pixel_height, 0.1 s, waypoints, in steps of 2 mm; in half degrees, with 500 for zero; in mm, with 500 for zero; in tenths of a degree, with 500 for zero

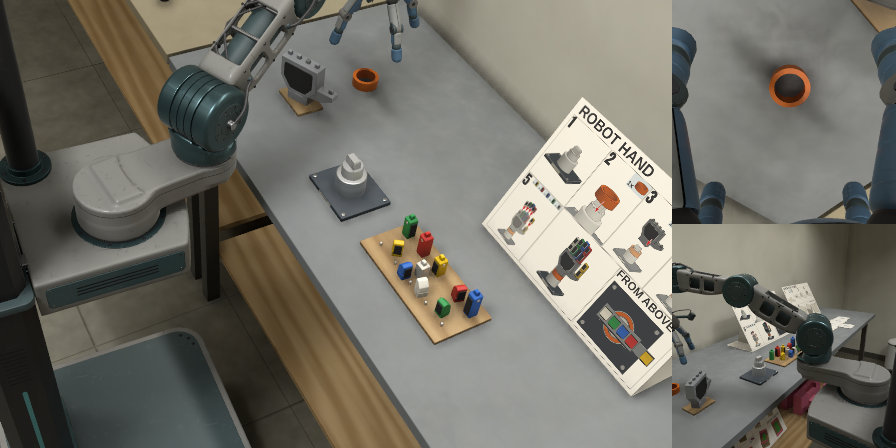R 175 1043 1521, 0 100 -1, -43 1 90, 160, tips 0 -93 158, 93 0 158, 0 93 158, -93 0 158. Base. Camera 2044, 6 73 68, 100 -9 0

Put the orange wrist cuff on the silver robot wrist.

R370026498501500500500t500500500i500500500m500500500r500500500 B500500500
